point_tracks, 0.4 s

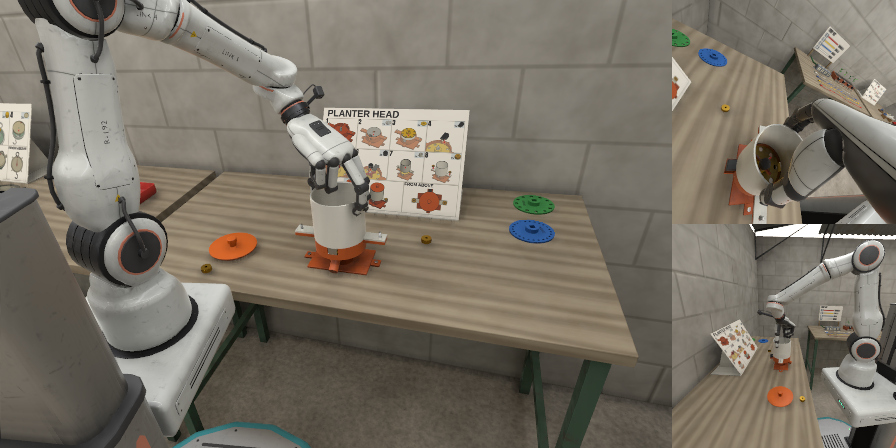R 3 -61 972, 8 86 51, 74 29 -60, 116, tips 21 -3 177, 33 135 178, 8 134 178, -15 61 79, -31 60 72. Base. Camera 627, -7 -85 -52
0: (331.8, 146.4, 0.910)
1: (314.9, 188.9, 1.013)
2: (359.3, 204.2, 0.930)
3: (0.021, -0.003, 0.177)
4: (0.033, 0.135, 0.178)
5: (0.008, 0.134, 0.178)
6: (-0.015, 0.061, 0.079)
7: (-0.031, 0.060, 0.072)
base: (0.000, 0.000, 0.000)

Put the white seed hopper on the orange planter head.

0: (331.6, 146.4, 0.910)
1: (314.2, 188.7, 1.014)
2: (359.8, 204.3, 0.929)
3: (0.022, -0.004, 0.177)
4: (0.034, 0.137, 0.178)
5: (0.008, 0.137, 0.178)
6: (-0.014, 0.061, 0.080)
